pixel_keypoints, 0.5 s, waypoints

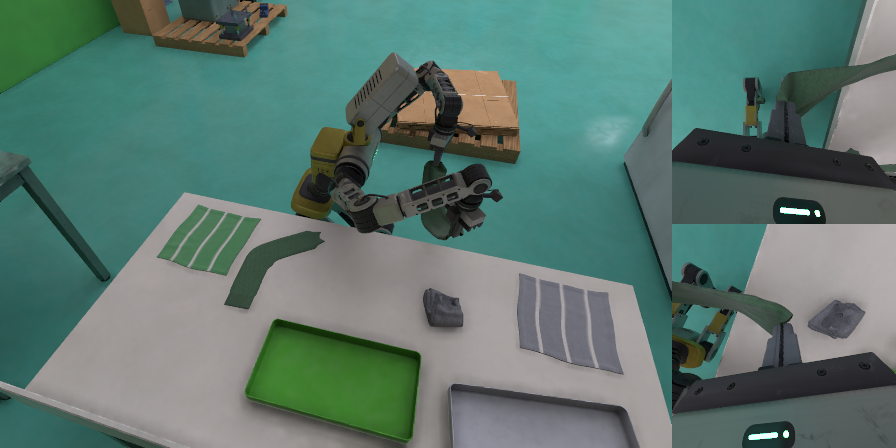R 342 23 1104, -2 64 77, 45 69 -56, 2. L 348 -216 1322, -2 71 70, -49 61 -63, 2. Base. Camera 1822, 0 -68 -74

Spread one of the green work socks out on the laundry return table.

R627467500614507497618512502 L605360500598407502599404497 B404500500
